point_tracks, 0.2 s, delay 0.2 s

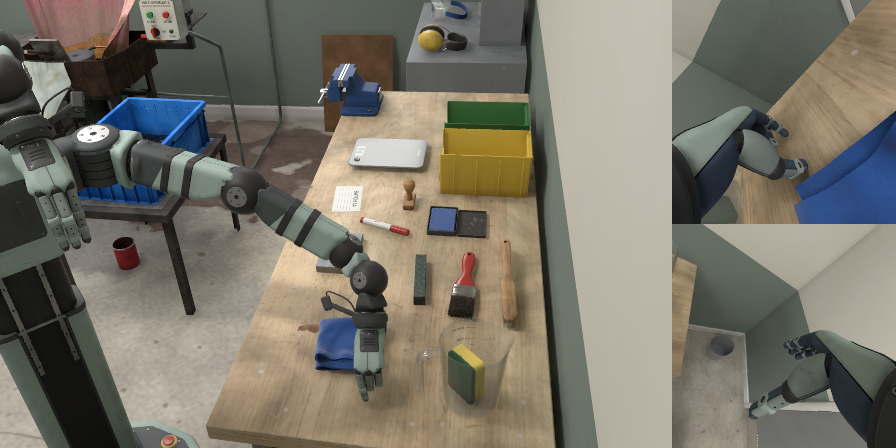R -361 -4 905, 7 82 57, 55 45 -71, 81, tips 13 -10 103, 18 89 104, 3 90 105, -11 90 102. L 56 302 1244, 7 82 57, 5 -58 82, 26, tips 13 -13 105, 13 -66 105, 5 -37 62, -8 -34 56. Camera 980, -7 -82 -57
0: (42.8, 142.1, 0.837)
1: (61.4, 204.4, 0.940)
2: (81.2, 237.1, 0.869)
3: (0.013, -0.010, 0.103)
4: (0.018, 0.089, 0.104)
5: (0.003, 0.090, 0.105)
6: (-0.011, 0.090, 0.102)
10: (361.4, 338.0, 1.175)
11: (364.9, 374.6, 1.263)
12: (364.4, 393.4, 1.225)
13: (0.013, -0.013, 0.105)
14: (0.013, -0.066, 0.105)
15: (0.005, -0.037, 0.062)
16: (-0.008, -0.034, 0.056)

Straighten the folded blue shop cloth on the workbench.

0: (43.2, 142.5, 0.836)
1: (61.6, 204.8, 0.940)
2: (81.5, 237.5, 0.869)
10: (364.4, 335.0, 1.185)
11: (367.8, 371.5, 1.273)
12: (367.5, 390.1, 1.235)
14: (0.012, -0.066, 0.106)
